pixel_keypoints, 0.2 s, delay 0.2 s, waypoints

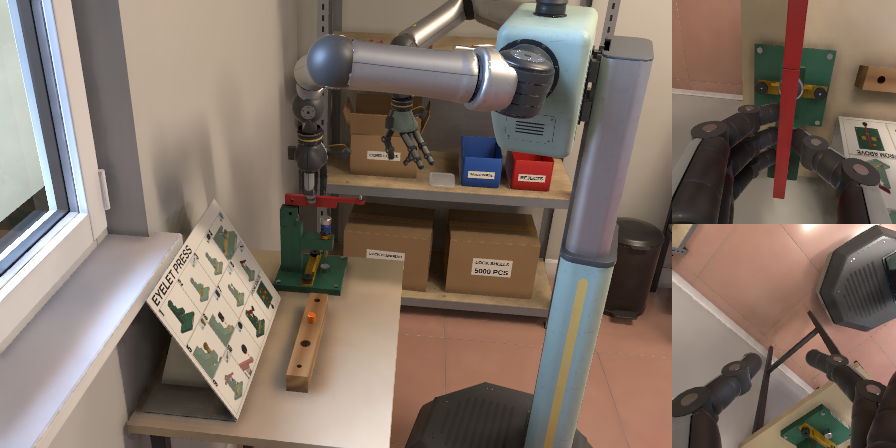R 182 -193 1964, -1 89 47, 68 35 -65, 39, tips 0 -29 145, 23 102 129, 0 27 147, -23 102 129. L -57 -68 1661, 2 85 52, -12 52 -84, 6, tips 0 13 144, 23 -11 146, 0 -11 147, -23 -11 146. Base. Camera 944, 1 -88 -47

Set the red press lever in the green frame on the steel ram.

R564340500553394502570405499t500500500i500500500m500500500r500500500 L474393501475462503477456499t500478489i500513493m500516493r500512495 B500500500
